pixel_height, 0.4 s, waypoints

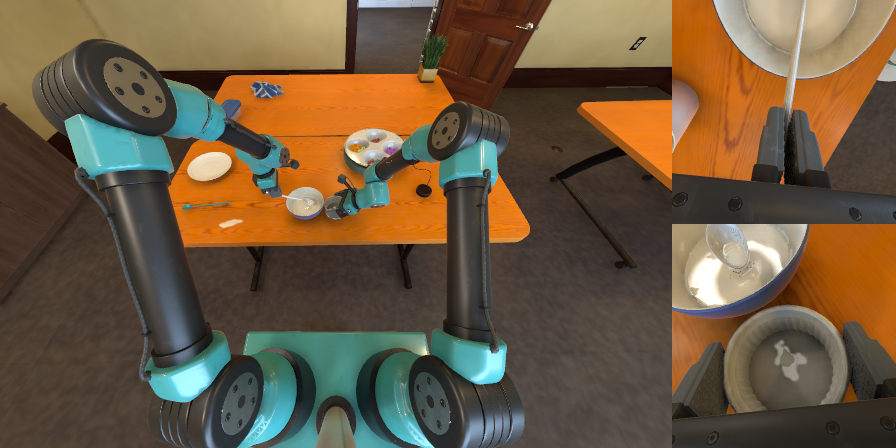R -4 710 582, -78 58 25, 31 0 95, 89. L -220 621 568, 13 99 1, 14 -1 -99, 6. Camera 750, 0 82 57, 100 0 0

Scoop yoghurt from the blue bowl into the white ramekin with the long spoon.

R334204040500500500490 L272194117505499465494
